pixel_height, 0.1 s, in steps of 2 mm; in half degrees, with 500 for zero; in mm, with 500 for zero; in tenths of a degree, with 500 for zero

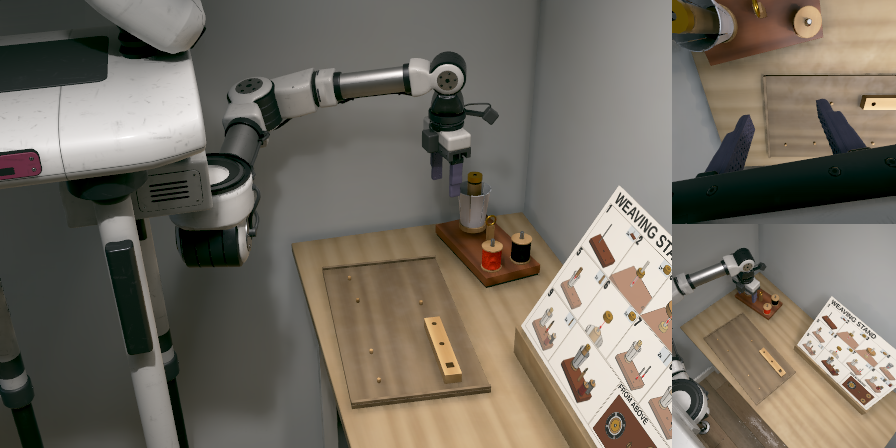R 183 803 1506, 1 100 1, 35 1 -94, 67. Base. Camera 1857, -2 51 86, 100 4 0

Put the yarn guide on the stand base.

R424188526499500501510
